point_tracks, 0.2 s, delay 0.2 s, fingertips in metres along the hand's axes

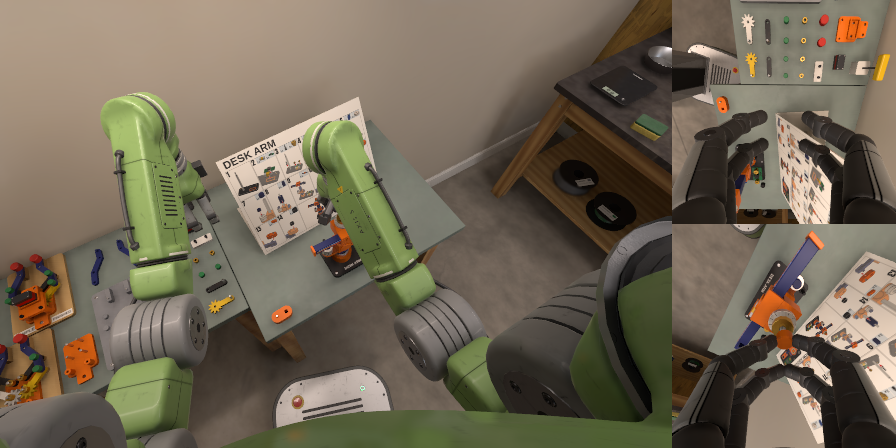R 20 -47 735, 9 27 96, -93 -32 18, 12, tips 19 -13 147, 18 15 146, -18 6 143, -18 -5 143. L -289 -27 703, 0 49 87, -49 -76 42, 37, tips 19 27 146, 18 -26 146, -18 -26 146, -18 26 146. Base. Camera 873, 0 -49 -87
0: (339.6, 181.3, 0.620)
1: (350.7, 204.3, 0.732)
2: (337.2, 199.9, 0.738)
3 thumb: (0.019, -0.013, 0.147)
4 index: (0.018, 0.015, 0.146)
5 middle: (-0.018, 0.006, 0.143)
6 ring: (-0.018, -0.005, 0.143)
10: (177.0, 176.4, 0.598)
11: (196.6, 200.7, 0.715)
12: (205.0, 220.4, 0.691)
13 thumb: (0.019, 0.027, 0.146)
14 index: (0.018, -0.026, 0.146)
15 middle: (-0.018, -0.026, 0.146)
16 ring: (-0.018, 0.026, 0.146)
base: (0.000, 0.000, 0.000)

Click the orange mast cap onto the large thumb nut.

0: (339.7, 184.2, 0.630)
1: (348.5, 206.1, 0.743)
2: (340.3, 203.4, 0.746)
3 thumb: (0.019, 0.002, 0.140)
4 index: (0.018, -0.007, 0.136)
5 middle: (-0.018, -0.006, 0.137)
6 ring: (-0.018, 0.006, 0.137)
10: (177.1, 176.6, 0.598)
11: (196.6, 200.8, 0.715)
12: (205.1, 220.6, 0.690)
13 thumb: (0.018, 0.027, 0.146)
